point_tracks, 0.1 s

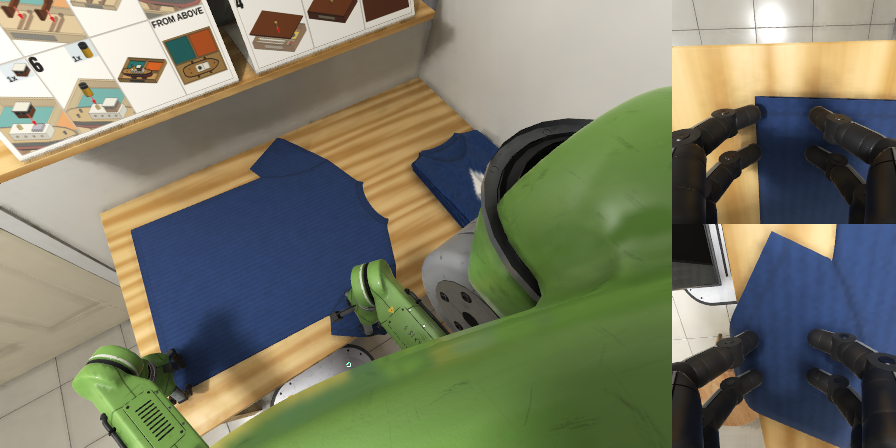R 70 228 822, 0 47 88, -46 -79 41, 38, tips 18 -27 147, 18 27 147, -18 27 147, -18 -27 147. L -372 364 750, 0 46 89, -47 -78 41, 38, tips 18 27 146, 18 -27 147, -18 -27 147, -18 27 147. Base. Camera 1661, 0 -46 -89
0: (366.7, 300.2, 0.716)
1: (368.2, 322.4, 0.810)
2: (356.9, 302.0, 0.834)
3: (0.018, -0.027, 0.147)
4: (0.018, 0.027, 0.147)
5: (-0.018, 0.027, 0.147)
6: (-0.018, -0.027, 0.147)
10: (149.6, 377.0, 0.644)
11: (172.6, 367.1, 0.762)
12: (179.1, 391.4, 0.738)
13: (0.018, 0.027, 0.146)
14: (0.018, -0.027, 0.147)
15: (-0.018, -0.027, 0.147)
16: (-0.018, 0.027, 0.147)
base: (0.000, 0.000, 0.000)

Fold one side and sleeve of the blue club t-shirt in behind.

0: (366.4, 300.9, 0.721)
1: (368.0, 323.0, 0.816)
2: (356.7, 302.6, 0.840)
4: (0.018, 0.026, 0.146)
5: (-0.018, 0.026, 0.146)
6: (-0.018, -0.026, 0.146)
10: (151.0, 376.5, 0.651)
11: (173.6, 366.8, 0.769)
12: (180.0, 390.8, 0.745)
